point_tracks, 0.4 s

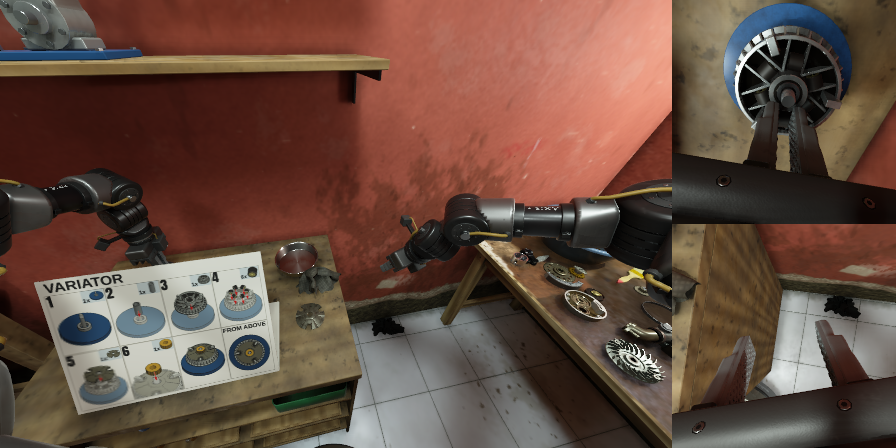R 171 120 678, -26 40 88, 86 -32 40, 55. L -543 135 703, 0 78 62, -22 -61 76, 11. Base. Camera 622, 0 -78 -63
0: (413.9, 250.9, 0.573)
1: (381.9, 267.6, 0.663)
2: (400.6, 257.8, 0.693)
10: (141.4, 237.7, 0.628)
11: (163.9, 262.3, 0.715)
12: (160.3, 269.8, 0.691)
base: (0.000, 0.000, 0.000)

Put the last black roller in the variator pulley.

0: (414.1, 250.9, 0.573)
1: (382.0, 267.6, 0.663)
2: (400.7, 257.8, 0.693)
10: (141.9, 238.8, 0.630)
11: (163.8, 264.3, 0.713)
12: (161.5, 269.2, 0.698)
